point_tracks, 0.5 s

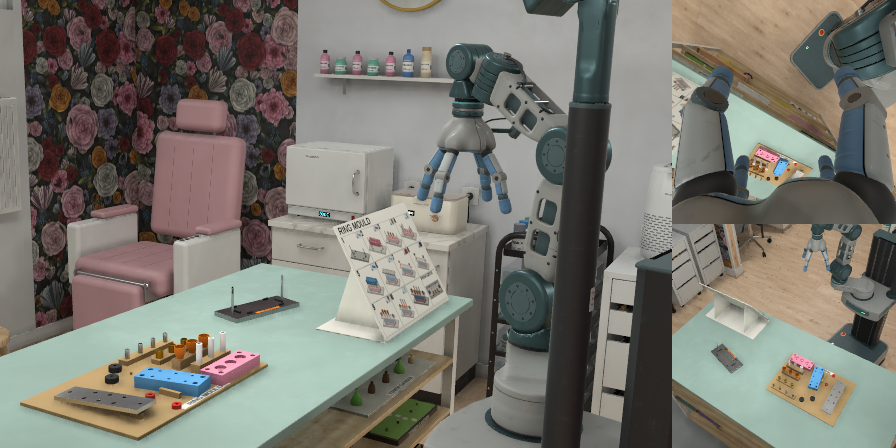R 246 -48 1639, -3 98 20, -64 13 -75, 160, tips 0 -93 158, 93 0 158, 0 93 158, -93 0 158. Base. Camera 1522, 3 -98 -20
0: (465.4, 136.3, 1.615)
1: (485.4, 193.1, 1.707)
2: (436.0, 203.6, 1.571)
3: (0.000, -0.093, 0.158)
4: (0.093, 0.000, 0.158)
5: (0.000, 0.093, 0.158)
6: (-0.093, 0.000, 0.158)
base: (0.000, 0.000, 0.000)

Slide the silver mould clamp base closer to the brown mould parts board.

0: (465.2, 136.2, 1.615)
1: (485.2, 193.1, 1.707)
2: (435.8, 203.5, 1.571)
base: (0.042, -0.006, -0.293)
